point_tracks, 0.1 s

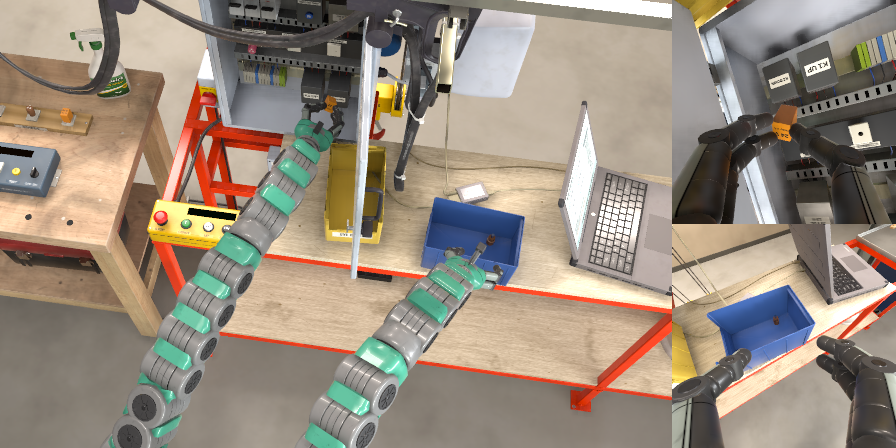R 324 89 1718, 42 -17 89, 80 53 -28, 72, tips 0 -45 145, 12 44 146, -12 44 147. L -20 -281 1841, 30 -66 69, -85 -51 -11, 14, tips 0 14 145, 12 -20 147, -12 -14 146. Camera 2731, 2 -48 -88
0: (461.9, 273.5, 1.611)
1: (459.0, 250.8, 1.730)
2: (493.1, 272.4, 1.705)
3: (0.000, -0.045, 0.145)
4: (0.012, 0.044, 0.146)
5: (-0.012, 0.044, 0.147)
10: (311.0, 137.1, 1.758)
11: (320.8, 105.4, 1.840)
12: (332.6, 112.7, 1.843)
13: (0.000, 0.014, 0.145)
14: (0.012, -0.020, 0.147)
15: (-0.012, -0.014, 0.146)

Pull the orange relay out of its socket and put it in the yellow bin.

0: (462.1, 273.6, 1.610)
1: (459.1, 250.9, 1.730)
2: (493.4, 272.7, 1.705)
5: (-0.012, 0.045, 0.147)
10: (312.0, 139.9, 1.761)
11: (325.3, 114.3, 1.851)
12: (331.6, 119.5, 1.854)
13: (0.000, 0.004, 0.141)
14: (0.012, -0.007, 0.142)
15: (-0.012, -0.008, 0.144)
